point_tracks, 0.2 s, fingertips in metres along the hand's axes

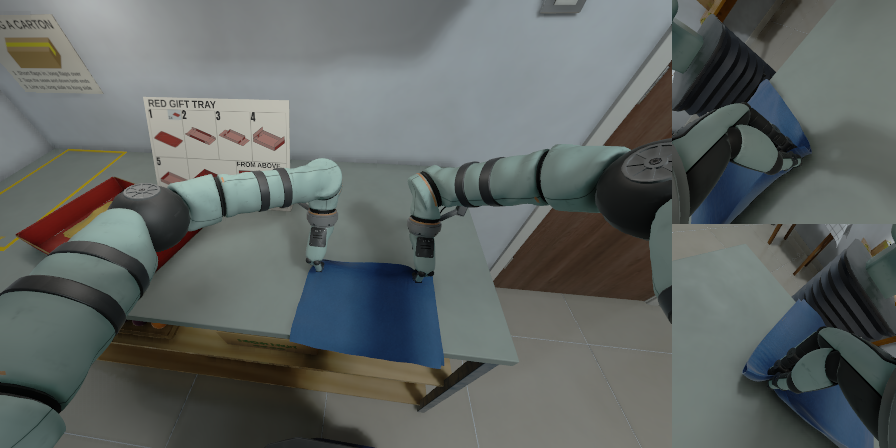R 187 112 581, 4 55 84, -13 83 -54, 0, tips 12 32 106, 20 40 105, 5 41 107. L -42 92 606, 5 55 84, 13 -83 54, 0, tips 13 -29 105, 16 -42 105, 4 -40 105. Base. Head 8 36. Camera 1312, -3 -68 -73
0: (431.7, 247.9, 0.481)
1: (417.1, 268.4, 0.587)
2: (417.5, 276.7, 0.576)
3 thumb: (0.012, 0.032, 0.106)
4 index: (0.020, 0.040, 0.105)
5 middle: (0.005, 0.041, 0.107)
10: (310.8, 236.3, 0.506)
11: (318.0, 258.0, 0.612)
12: (316.6, 265.7, 0.601)
13 thumb: (0.013, -0.029, 0.105)
14 index: (0.016, -0.042, 0.105)
15 middle: (0.004, -0.040, 0.105)
base: (0.000, 0.000, 0.000)
head: (0.138, 0.629)

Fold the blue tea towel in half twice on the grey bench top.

0: (429.6, 239.2, 0.499)
1: (415.9, 260.4, 0.605)
2: (416.2, 268.2, 0.594)
3 thumb: (0.015, 0.057, 0.096)
4 index: (0.016, 0.028, 0.099)
5 middle: (0.004, 0.032, 0.102)
10: (313.1, 228.7, 0.524)
11: (319.7, 250.7, 0.630)
12: (318.4, 258.1, 0.619)
13 thumb: (0.015, -0.052, 0.097)
14 index: (0.016, -0.027, 0.099)
15 middle: (0.004, -0.034, 0.102)
